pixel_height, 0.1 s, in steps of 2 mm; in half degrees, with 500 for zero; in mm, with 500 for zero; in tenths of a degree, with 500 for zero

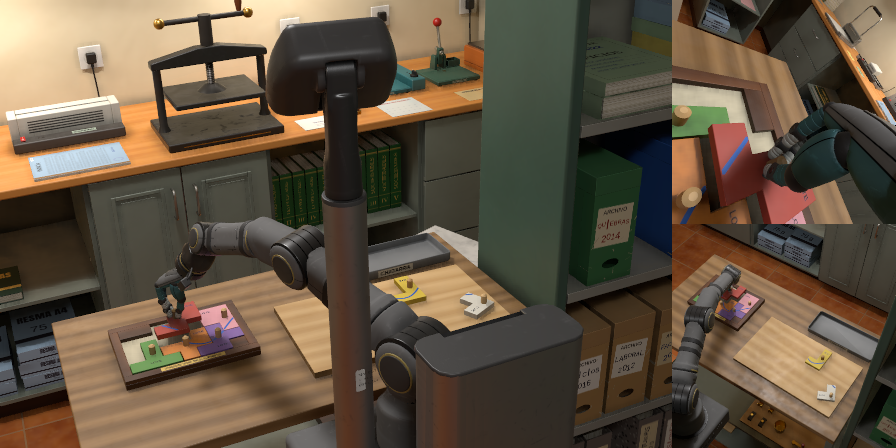R -382 935 1539, -1 100 0, -87 0 49, 6, tips 13 28 104, 18 46 106, 3 48 105. Base. Camera 1851, -2 44 90, 100 5 0

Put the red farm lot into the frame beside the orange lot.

R173313456500500500494t500505499i500498499m500497499 B500500500
